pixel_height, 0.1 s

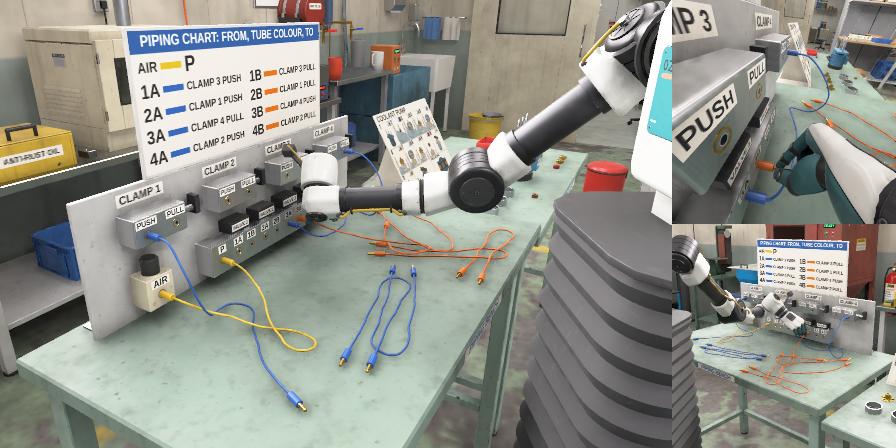R -55 468 1161, -40 86 31, 61 0 79, 0, tips 15 40 124, 17 53 126, 7 45 63, -10 43 56, -22 42 51. Base. Camera 528, 0 38 92, 100 -1 0

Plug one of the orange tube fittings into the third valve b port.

R312219059500500500500t501495499i499506499m500498508r500498506l500498506 B500500500
